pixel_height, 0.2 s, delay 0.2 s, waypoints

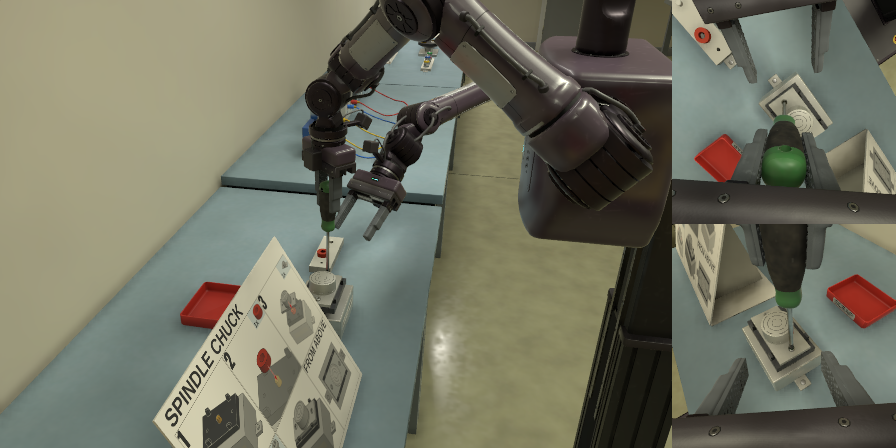R 35 576 1121, -51 61 -60, -76 0 65, 70. L -14 499 1078, 0 100 0, 58 0 -81, 31. Base. Camera 741, 0 45 89, 100 0 0

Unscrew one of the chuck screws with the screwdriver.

R352227165 L326203239501401500469 B500500500
